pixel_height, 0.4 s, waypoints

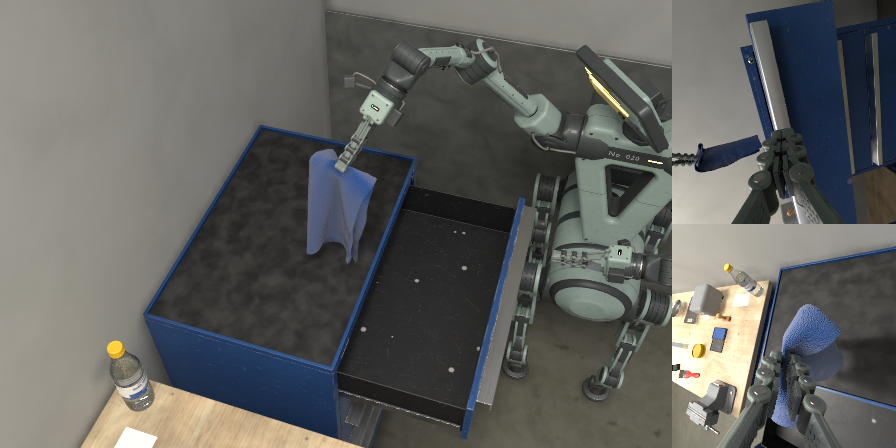R -20 1039 1073, -54 76 -36, 28 57 78, 8. L 492 1407 1102, -93 18 32, 17 98 -6, 0. Camera 1535, -3 75 66, 100 4 0

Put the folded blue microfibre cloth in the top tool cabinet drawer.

R398205482486484499496 L558256128
